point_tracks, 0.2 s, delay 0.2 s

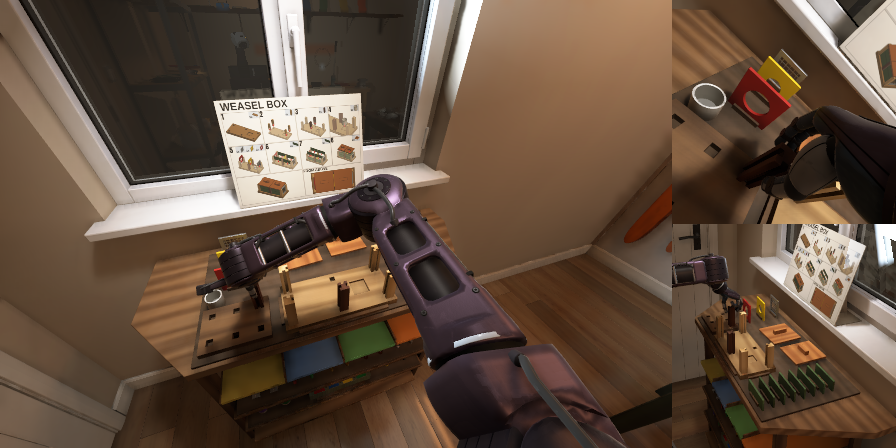R -209 159 592, 0 79 61, -31 -58 75, 35, tips 12 16 105, 21 63 106, 5 63 105, -9 33 56, -18 33 50. Base. Head -27 37. Camera 589, 0 -79 -61
0: (240.9, 251.8, 0.518)
1: (253.1, 294.3, 0.571)
2: (252.2, 277.4, 0.612)
3: (0.012, 0.016, 0.105)
4: (0.021, 0.063, 0.106)
5: (0.005, 0.063, 0.105)
6: (-0.009, 0.033, 0.056)
7: (-0.018, 0.033, 0.050)
base: (0.000, 0.000, 0.000)
head: (-0.476, 0.652)

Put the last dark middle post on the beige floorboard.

0: (240.9, 251.7, 0.518)
1: (252.9, 291.8, 0.576)
2: (252.3, 279.4, 0.606)
3: (0.013, 0.023, 0.105)
4: (0.020, 0.053, 0.105)
5: (0.005, 0.056, 0.105)
6: (-0.009, 0.033, 0.055)
head: (-0.474, 0.652)
